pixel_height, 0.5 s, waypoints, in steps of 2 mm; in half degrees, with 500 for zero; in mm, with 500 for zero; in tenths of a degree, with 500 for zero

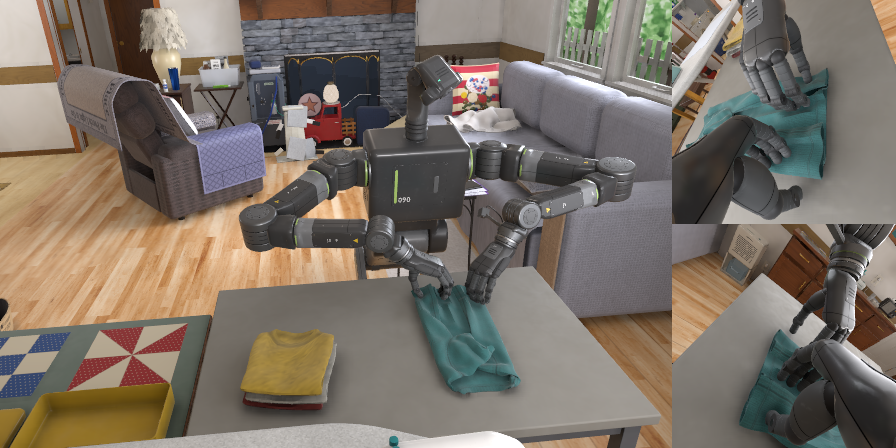R 214 727 1122, 14 99 0, 99 -14 0, 38, tips 15 20 124, 21 73 125, 4 73 125, -13 74 121, -27 76 109. L 341 729 1114, 0 100 0, 82 0 57, 36, tips 15 -21 124, 21 -72 125, 4 -72 126, -12 -73 122, -28 -75 109. Base. Camera 1547, -2 42 91, 100 4 0

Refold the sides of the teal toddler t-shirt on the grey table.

R430291410500500494500t500500501i500500500m500500500r500500500l500500500 L480292408500500500501t500500500i499500500m499499500r500500500l500500500 B500500500
